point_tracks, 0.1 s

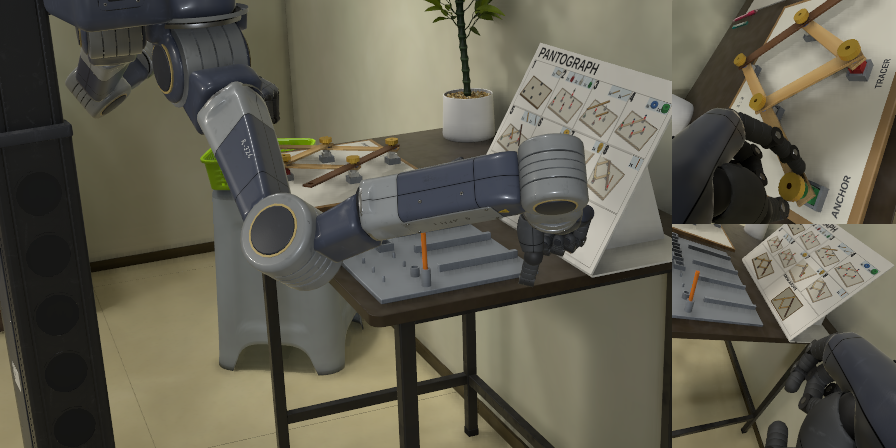R 232 52 1323, -2 80 59, 32 -56 77, 16, tips 18 25 107, 17 68 108, 6 43 74, -10 40 66, -22 39 60. L -152 -183 2269, 9 94 33, -93 -4 37, 3, tips 0 -35 124, 29 -60 126, 6 -45 69, -10 -42 62, -21 -41 56. Base. Camera 629, -6 -94 -33
0: (545.2, 182.8, 1.251)
1: (529.0, 275.7, 1.309)
2: (534.5, 257.9, 1.336)
3: (0.018, 0.025, 0.107)
4: (0.017, 0.068, 0.108)
5: (0.006, 0.043, 0.074)
6: (-0.010, 0.040, 0.066)
7: (-0.022, 0.039, 0.060)
10: (253.2, 74.4, 2.230)
11: (254.8, 132.7, 2.273)
12: (264.8, 132.8, 2.265)
13: (0.000, -0.035, 0.124)
14: (0.029, -0.060, 0.126)
15: (0.006, -0.045, 0.069)
16: (-0.010, -0.042, 0.062)
17: (-0.021, -0.041, 0.056)
base: (0.000, 0.000, 0.000)

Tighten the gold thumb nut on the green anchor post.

0: (545.1, 182.6, 1.252)
1: (528.8, 275.6, 1.309)
2: (534.4, 257.6, 1.337)
6: (-0.010, 0.040, 0.065)
7: (-0.021, 0.039, 0.060)
10: (253.2, 74.6, 2.231)
11: (253.5, 132.9, 2.275)
12: (266.2, 133.0, 2.264)
13: (0.003, -0.030, 0.124)
14: (0.027, -0.066, 0.125)
